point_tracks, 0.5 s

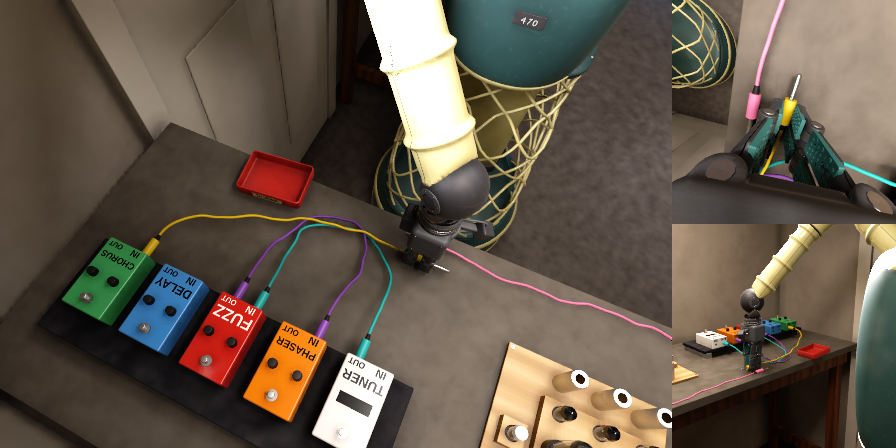R 148 56 744, -1 45 89, -43 80 -41, 13. Camera 1575, 1 -45 -89
0: (433.9, 224.1, 0.637)
1: (422.3, 246.9, 0.751)
2: (415.7, 262.6, 0.738)

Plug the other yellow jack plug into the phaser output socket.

0: (431.2, 219.2, 0.590)
1: (419.6, 248.7, 0.700)
2: (412.3, 257.0, 0.693)
